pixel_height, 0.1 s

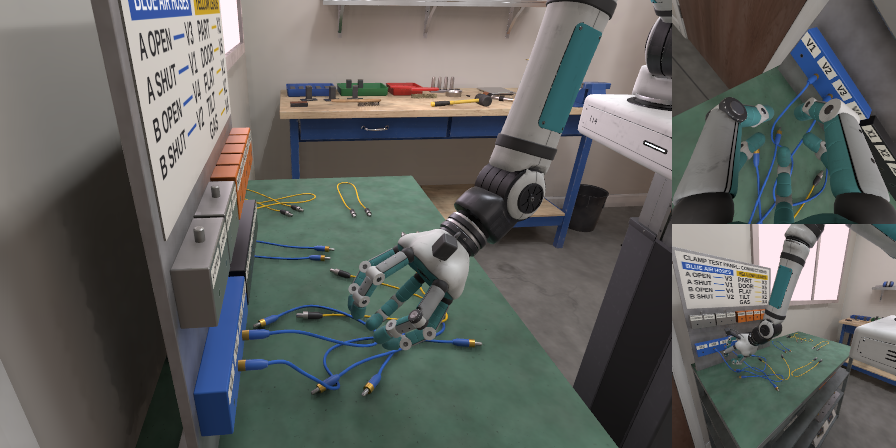R 53 367 452, -72 60 -35, -28 21 94, 50, tips 0 -33 147, 31 -10 146, 20 27 146, -19 27 147, -31 -10 147. Base. Camera 520, 0 45 90, 100 -1 0

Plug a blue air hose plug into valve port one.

R392315147503482494500t500501500i500500500m500499500r500500500l500500500 B500500500
